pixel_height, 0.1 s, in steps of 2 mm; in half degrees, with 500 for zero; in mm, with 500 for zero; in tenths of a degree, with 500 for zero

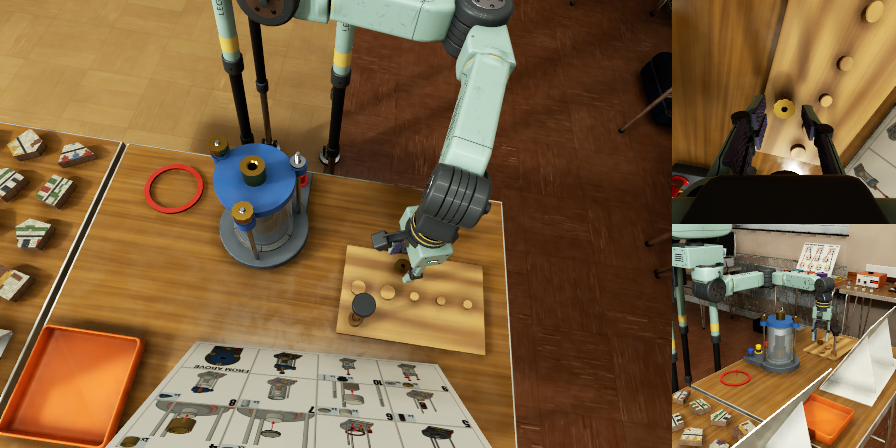R 182 649 233, 0 100 0, 18 0 -98, 46. Base. Camera 1457, 7 90 42, 100 -8 0

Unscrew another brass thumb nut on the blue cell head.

R408256418500520500500 B500500500
